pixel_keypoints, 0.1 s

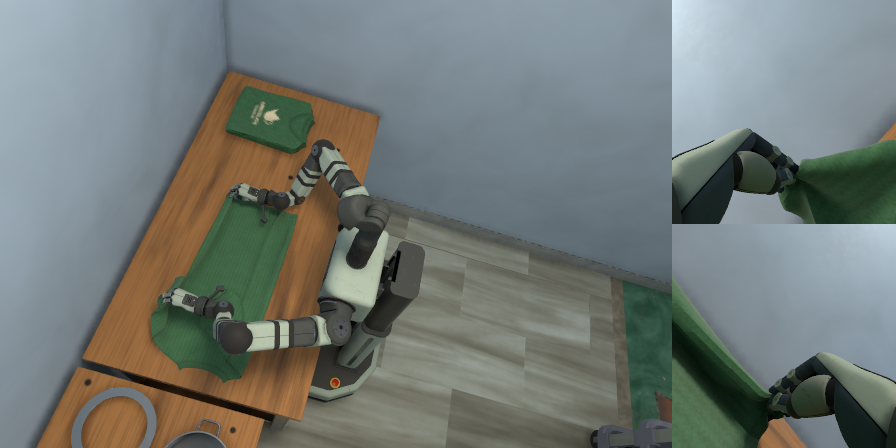R -411 -112 1858, -81 10 59, -54 -53 -66, 0, tips 11 32 105, 19 43 106, 2 42 106, -11 38 103. L -556 240 1554, -82 12 57, 53 53 66, 0, tips 9 -36 104, 18 -39 105, 2 -43 106, -11 -38 103. Base. Camera 1693, 16 -46 -87

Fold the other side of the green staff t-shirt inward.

R413448500394457500391452500t508545471i496473484m503486491r500500500 L356605500t510461472i496524485m503516491r500499500 B487500500
